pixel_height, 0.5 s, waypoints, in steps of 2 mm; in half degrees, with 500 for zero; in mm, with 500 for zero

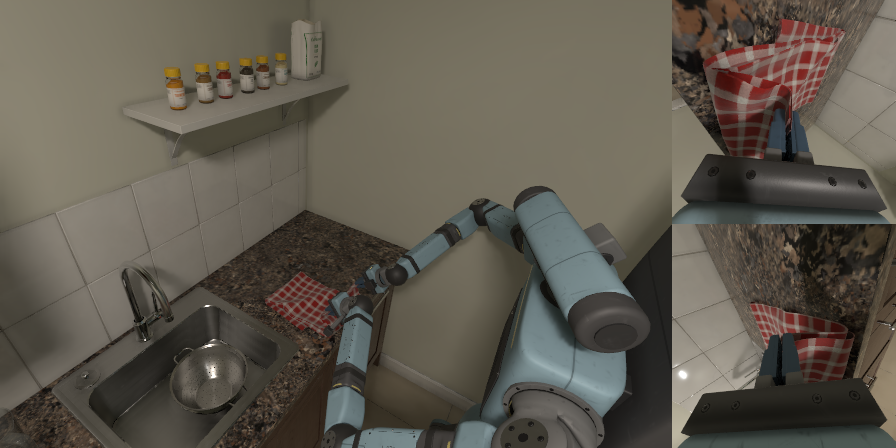R 144 917 1012, -64 63 43, 53 77 -36, 3. L 37 921 876, -50 66 56, -53 -74 41, 3. Camera 1921, 3 54 84, 100 -6 0

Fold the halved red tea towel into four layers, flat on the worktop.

R342275493500498499498 L315302487487484502497
